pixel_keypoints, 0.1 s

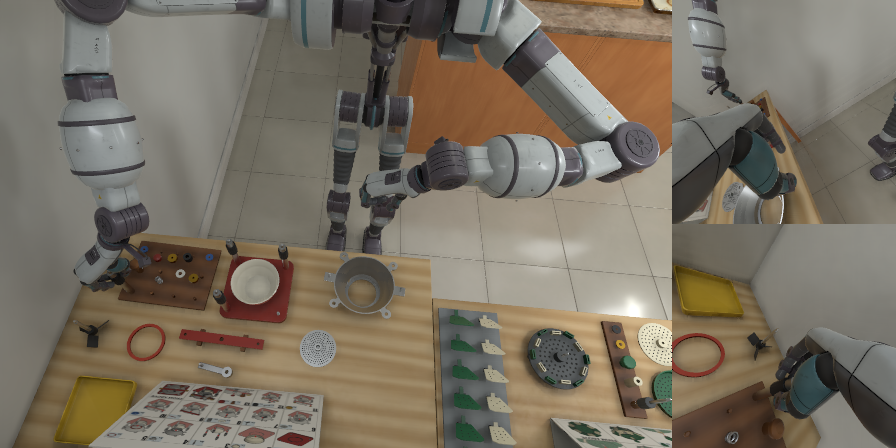R -582 139 1042, -11 35 93, -85 45 -27, 20, tips 21 36 153, 34 76 154, 9 76 155. L 115 -51 1057, -5 47 88, 99 13 -2, 23, tips 21 -28 153, 22 -88 154, 9 -54 93. Base. Camera 1113, 3 -50 -87

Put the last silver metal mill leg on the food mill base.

R258560500284574498275581502t500507498i499497499m499496498 L549431500551471500533468500t500500500i500500500m500500500 B500500500
